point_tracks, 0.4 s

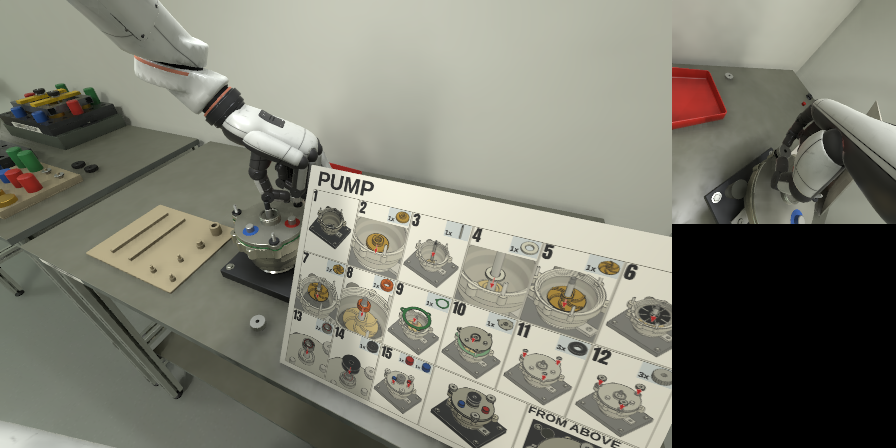R -72 -40 585, 8 81 58, 100 -7 -3, 9, tips 24 45 154, 25 86 156, 9 64 89, -14 61 80, -31 59 72. Camera 1321, -5 -77 -63
0: (286.4, 140.8, 0.515)
1: (289.5, 202.4, 0.586)
2: (304.6, 201.2, 0.585)
3: (0.024, 0.045, 0.154)
4: (0.025, 0.086, 0.156)
5: (0.009, 0.064, 0.089)
6: (-0.014, 0.061, 0.080)
7: (-0.031, 0.059, 0.072)

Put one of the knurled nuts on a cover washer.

0: (286.3, 142.7, 0.517)
1: (291.6, 203.7, 0.588)
2: (302.1, 202.9, 0.587)
3: (0.025, 0.054, 0.150)
4: (0.027, 0.076, 0.152)
6: (-0.014, 0.061, 0.079)
7: (-0.030, 0.059, 0.072)
